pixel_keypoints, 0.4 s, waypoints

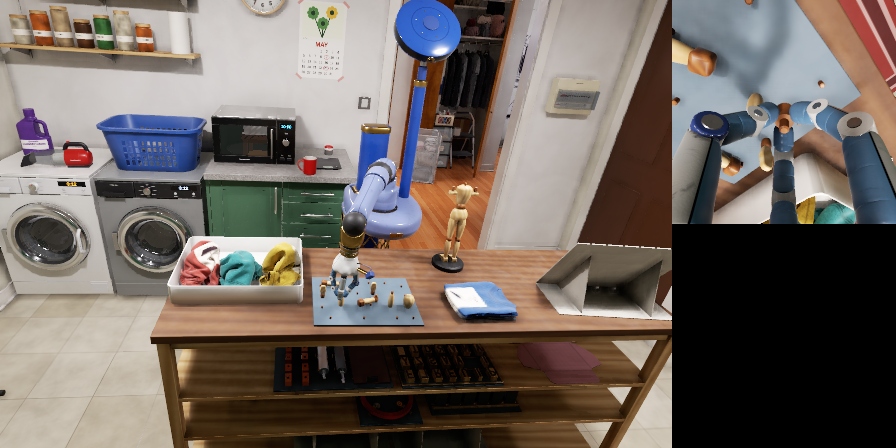R 16 227 1316, -16 91 39, -92 2 -40, 10, tips 0 -13 146, 12 7 146, -11 6 146. Base. Camera 860, 7 -90 -44

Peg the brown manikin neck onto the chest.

R517536497514584496508584499t500506497i492496496m508496496 B500500500
